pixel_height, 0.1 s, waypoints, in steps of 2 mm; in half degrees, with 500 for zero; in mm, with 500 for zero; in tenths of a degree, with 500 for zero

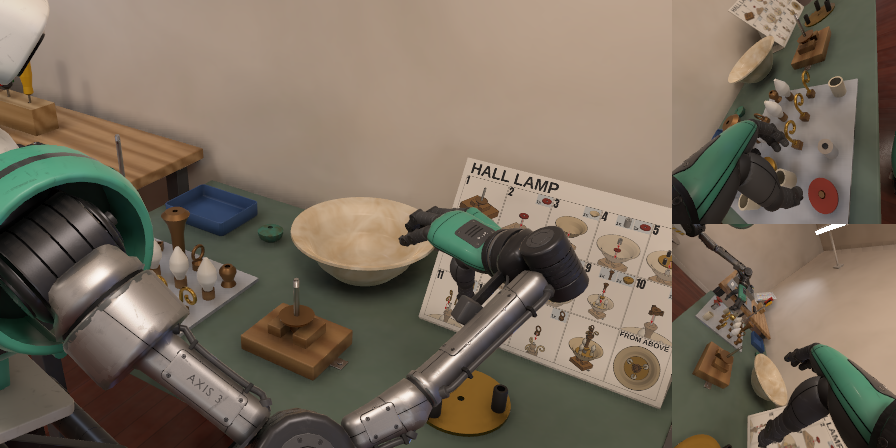R 139 512 830, -10 81 57, -62 -50 60, 96, tips 15 -12 123, 21 106 124, 4 106 125, -13 107 122, -28 104 102. L -440 702 1169, 0 100 0, -99 0 -16, 60, tips 15 -9 124, 24 -84 125, 6 -85 125, -10 -40 66, -21 -39 59. Base. Camera 1504, 1 47 88, 100 -1 0

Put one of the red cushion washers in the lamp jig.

R435269496499500501500i500500500m500500500r500500500 L074269390500509500500t500500500i500500500m500501500r500500500l500500500 B500500499
